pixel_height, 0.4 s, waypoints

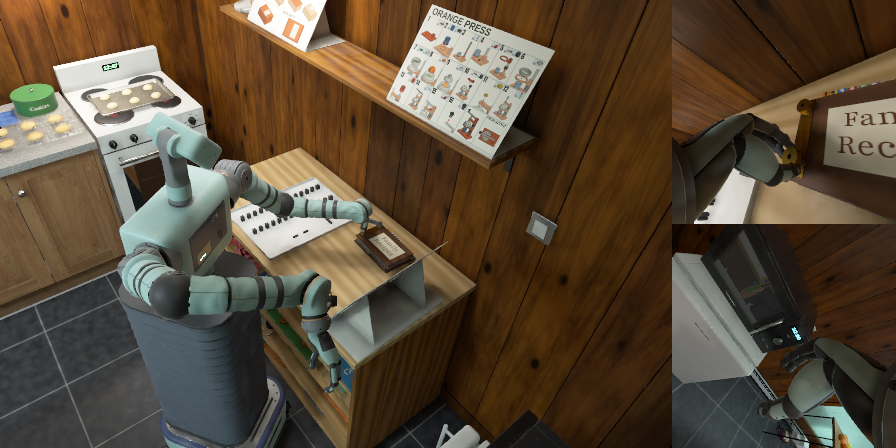R -2 992 628, -23 95 -18, 59 -1 -81, 55, tips 13 6 105, 18 73 105, 4 74 106. L 150 1327 1504, 0 100 -1, -16 -1 -99, 15, tips 12 -25 104, 20 -53 105, 5 -52 104. Base. Camera 1391, 2 65 76, 100 -3 0

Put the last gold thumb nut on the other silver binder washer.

R321375398500500500501t500500500i500500500m500500500 L362230064500525500486t504483494i498510497m500507497 B500500500
